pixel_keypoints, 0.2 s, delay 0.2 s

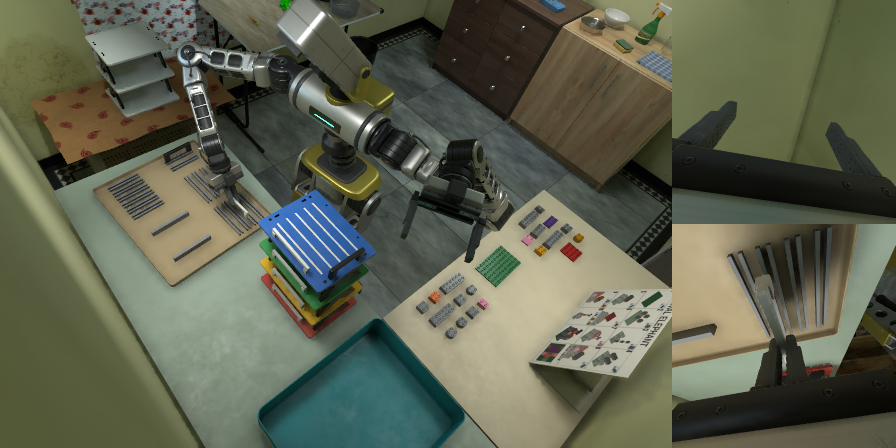R -348 -82 1449, 18 78 59, 71 -52 48, 7. L 183 34 763, -36 83 -43, 93 35 -10, 110. Base. Camera 1268, 12 -57 -81

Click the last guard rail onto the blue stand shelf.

R383385439394436443398432440 L616448500
